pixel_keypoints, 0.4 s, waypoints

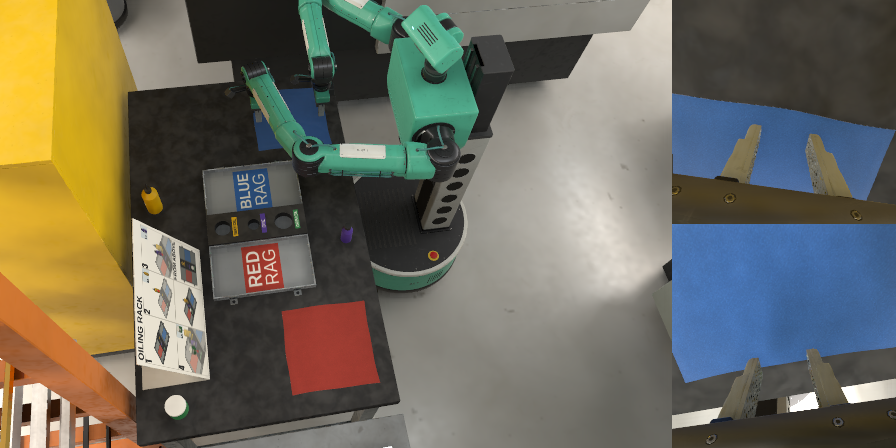R -58 -421 2234, -5 46 89, -15 -88 44, 44. L -277 -395 2209, -6 46 89, -16 -88 45, 44. Base. Camera 1842, 6 -46 -89

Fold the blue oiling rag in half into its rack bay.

R484301514484343513482322513 L421310514 B500500500
